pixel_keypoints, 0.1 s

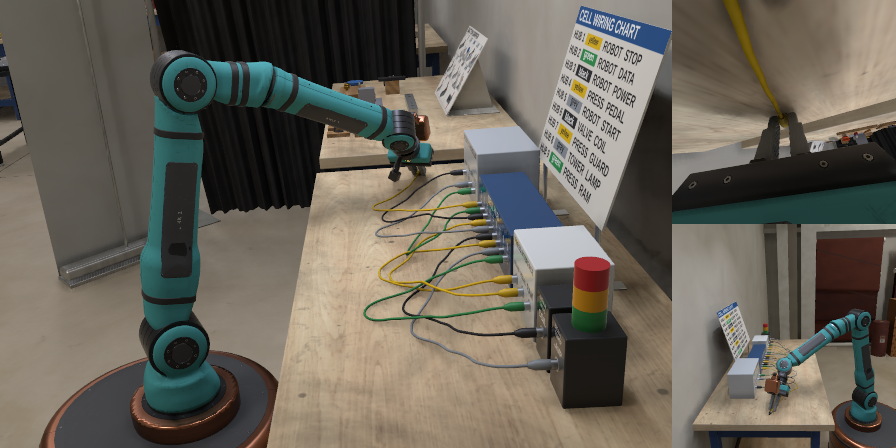R 228 -147 1924, 33 38 86, -92 -7 39, 13. Base. Camera 608, -8 -93 -37

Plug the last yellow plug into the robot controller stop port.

R571385498585415500577415497 B500500500
